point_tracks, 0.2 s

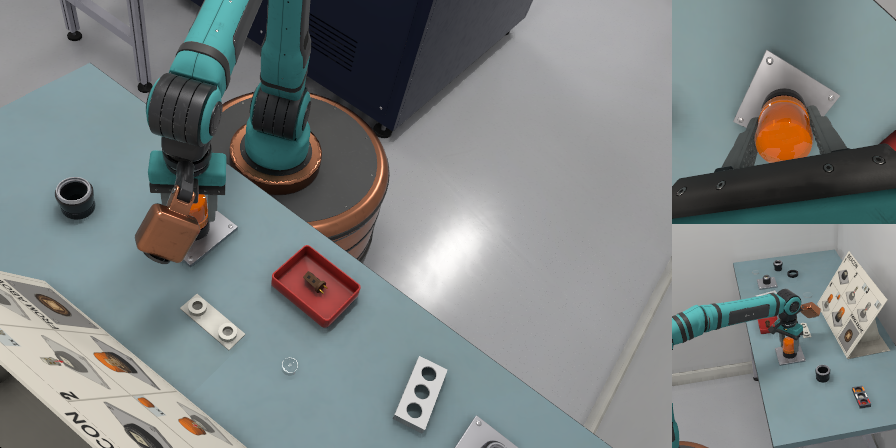R -238 -19 998, -15 60 78, 98 2 17, 56. Camera 854, 15 -60 -78
0: (186.8, 161.2, 0.904)
1: (165.6, 210.6, 0.992)
2: (213.4, 211.8, 1.005)

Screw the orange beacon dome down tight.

0: (187.4, 161.5, 0.905)
1: (170.6, 204.4, 1.002)
2: (209.7, 219.4, 0.995)
